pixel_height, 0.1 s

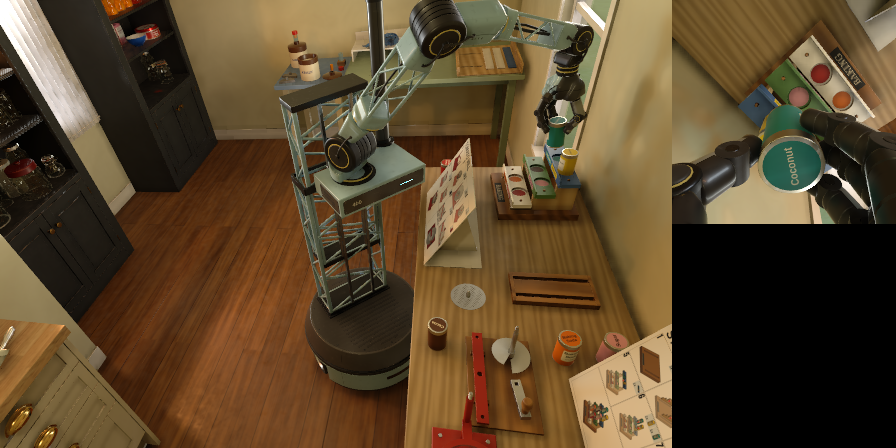R 649 726 1270, 8 100 0, -58 4 82, 47, tips 0 -31 175, 30 23 177, 0 40 178, -30 21 177. Base. Camera 1084, -8 64 77, 99 12 0

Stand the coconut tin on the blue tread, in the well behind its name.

R565113367498471498486t500522493i500489496m500482496r500490497 B500500500
